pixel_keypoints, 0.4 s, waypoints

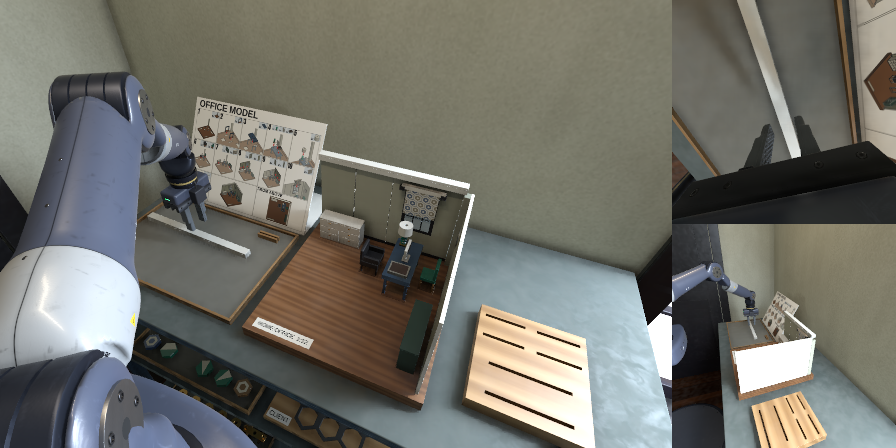R -360 -7 919, -1 76 65, 43 -58 69, 32. Base. Camera 660, 1 -76 -65

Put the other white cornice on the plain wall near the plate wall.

R353459533358523531372506530 B500500500
